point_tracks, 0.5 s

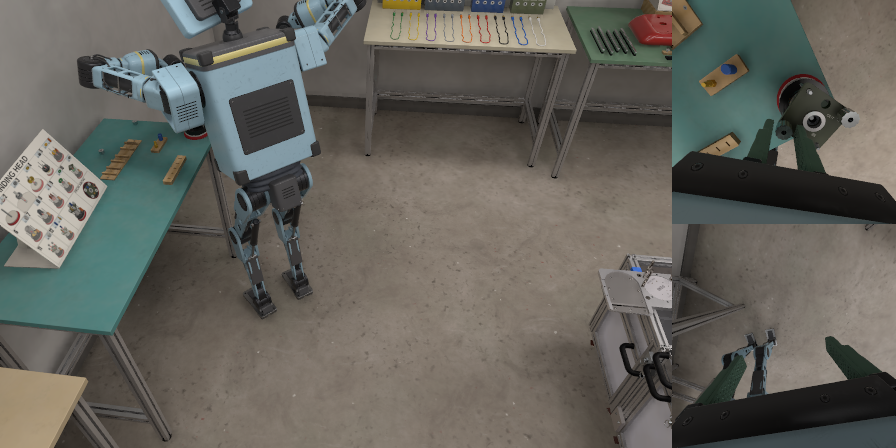R -211 -671 2304, 1 73 69, 84 -38 39, 110. L -630 -467 2167, 1 72 69, 78 -44 44, 29. Base. Camera 2107, -2 -72 -70
0: (285.3, 45.8, 2.221)
1: (274.4, 75.7, 2.278)
2: (300.0, 67.9, 2.329)
10: (177.8, 85.2, 2.084)
11: (189.6, 109.2, 2.178)
12: (178.8, 113.2, 2.156)
base: (0.000, 0.000, 0.000)

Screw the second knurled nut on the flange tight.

0: (285.3, 45.8, 2.221)
1: (274.4, 75.8, 2.278)
2: (300.0, 67.9, 2.329)
10: (177.6, 85.1, 2.084)
11: (184.2, 108.0, 2.184)
12: (184.2, 114.2, 2.149)
